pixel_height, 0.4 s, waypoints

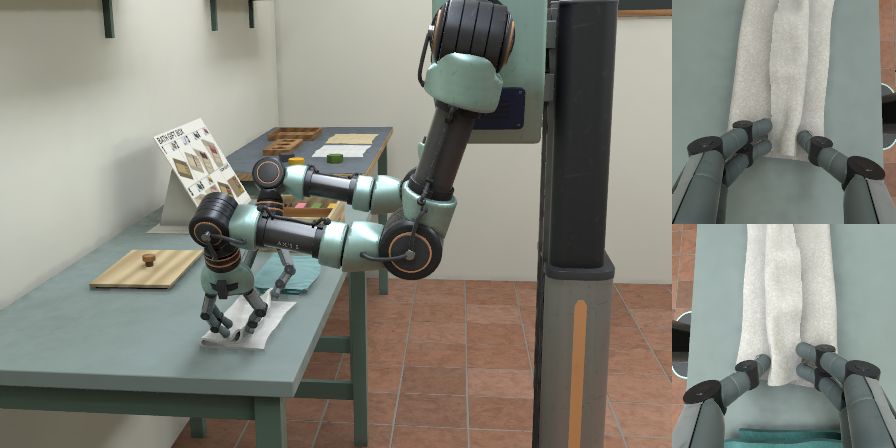R -154 528 1596, -5 90 -43, -99 1 14, 24, tips 0 -22 146, 12 20 147, -12 20 147. L -187 527 1395, 6 92 39, 99 -1 -13, 24, tips 0 21 145, 12 -20 146, -12 -20 147. Base. Camera 563, -1 24 97, 100 2 0

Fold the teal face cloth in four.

R264289034500500500526t500487500i500513500m500514500 L236325035501500499526t500513500i500486500m500487500 B500500500
